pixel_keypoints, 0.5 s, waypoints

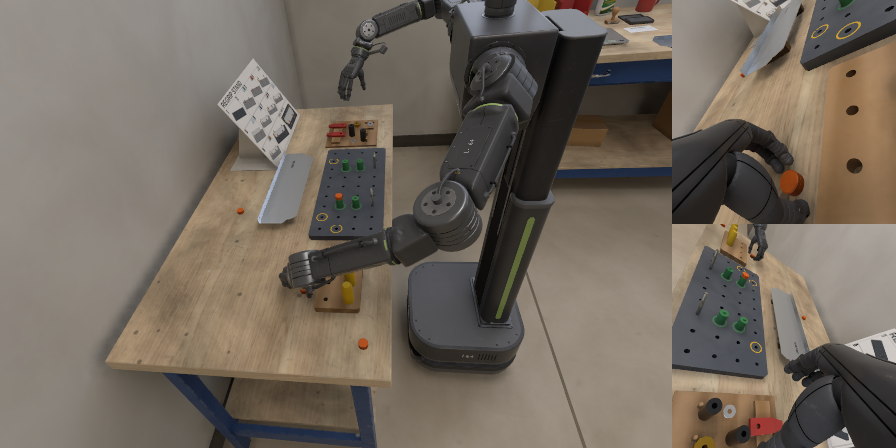R 71 -479 1322, 11 73 68, -66 56 -50, 81, tips 13 -10 103, 18 89 104, 3 90 105, -11 90 102, -24 88 86. L -81 162 916, 11 72 68, 55 52 -65, 35, tips 13 -16 105, 20 -63 105, 6 -63 105, -9 -34 55, -18 -33 49. Base. Camera 1593, -11 -73 -68

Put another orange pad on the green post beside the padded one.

R516252500527295500510311500t500500500i500500500l500500500 L458547500471601506463587494t500492500i500509500m499509501r500500500l501501501 B500500500
